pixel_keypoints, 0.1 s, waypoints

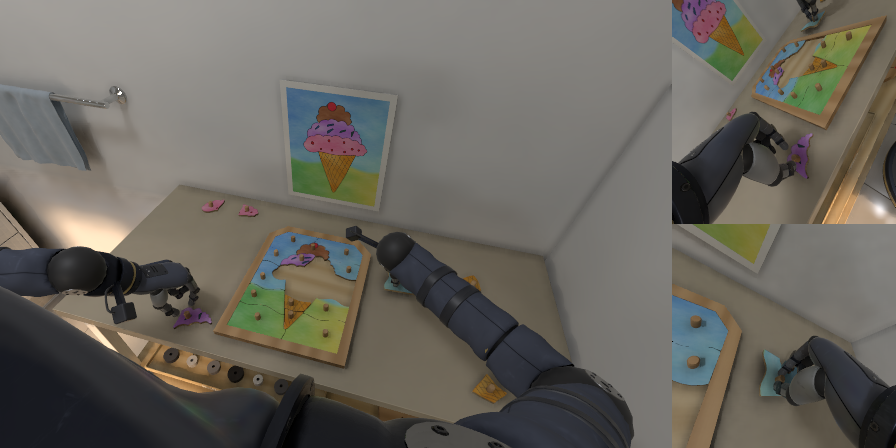R 148 130 785, -3 73 68, 57 -55 62, 0, tips 15 36 124, 16 58 126, 7 45 63, -10 42 56, -22 42 51. L -319 171 692, -3 73 69, -70 48 -54, 9, tips 15 -30 125, 15 -64 125, 6 -44 74, -10 -40 66, -21 -40 59. Base. Camera 656, 4 -73 -68

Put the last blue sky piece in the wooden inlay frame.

R571512465559573465564562472t501510497i501491497m500500500r500500500l500500500 L329566499339628497355613502t500501500i500499501m500500500r500500500l499500499 B500500500
